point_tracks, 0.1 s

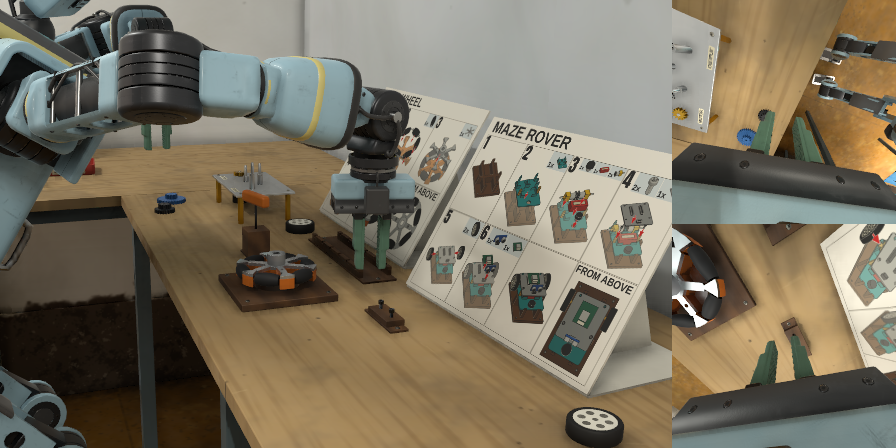R 49 51 1169, -2 97 26, 99 -1 13, 20. L -355 -160 1625, -1 97 26, -87 12 -48, 26. Base. Camera 430, 2 -97 -26
0: (372.0, 176.0, 1.138)
1: (355.2, 258.6, 1.166)
2: (383.0, 258.2, 1.171)
10: (153.4, 81.1, 1.594)
11: (144.6, 143.0, 1.614)
12: (167.5, 141.4, 1.636)
base: (0.000, 0.000, 0.000)

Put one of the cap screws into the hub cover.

0: (383.3, 190.5, 1.132)
1: (367.1, 273.6, 1.159)
2: (394.7, 272.4, 1.166)
10: (153.5, 81.0, 1.594)
11: (144.7, 142.9, 1.614)
12: (167.5, 141.3, 1.636)
